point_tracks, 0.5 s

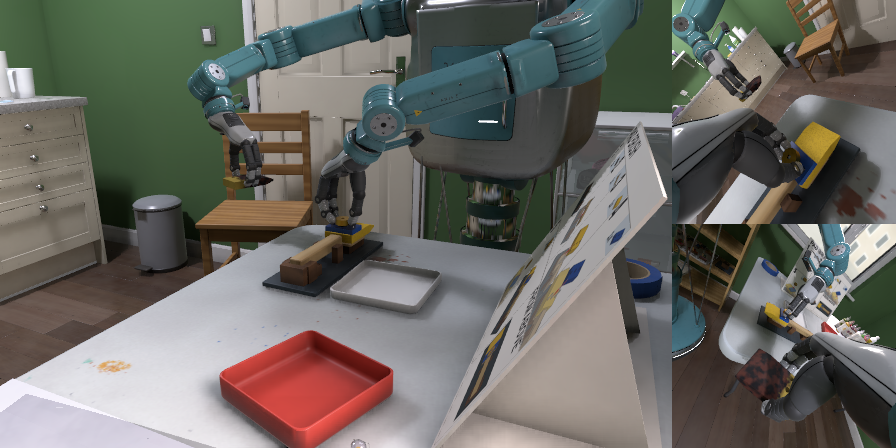R -192 -97 1136, 2 95 30, 60 23 -76, 51, tips 15 12 124, 21 78 125, 4 78 124. L 13 -12 979, 2 95 30, 71 20 -67, 22, tips 20 -29 124, 20 -70 126, 3 -63 124. Base. Camera 1098, -2 -95 -30
0: (239.4, 119.1, 1.100)
1: (235.8, 174.2, 1.163)
2: (251.8, 179.7, 1.109)
3: (0.015, 0.012, 0.124)
4: (0.021, 0.078, 0.125)
5: (0.004, 0.078, 0.124)
10: (341.3, 150.4, 0.942)
11: (350.5, 218.5, 0.965)
12: (333.8, 214.0, 0.993)
13: (0.020, -0.029, 0.124)
14: (0.020, -0.070, 0.126)
15: (0.003, -0.063, 0.124)
base: (0.000, 0.000, 0.000)

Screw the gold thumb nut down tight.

0: (239.5, 119.1, 1.100)
1: (237.4, 174.8, 1.157)
2: (250.0, 179.0, 1.115)
3: (0.016, 0.032, 0.121)
4: (0.021, 0.067, 0.124)
5: (0.005, 0.069, 0.122)
10: (341.5, 150.4, 0.943)
11: (356.3, 220.0, 0.956)
12: (328.9, 212.6, 1.002)
13: (0.015, -0.016, 0.124)
14: (0.021, -0.079, 0.125)
15: (0.004, -0.080, 0.125)
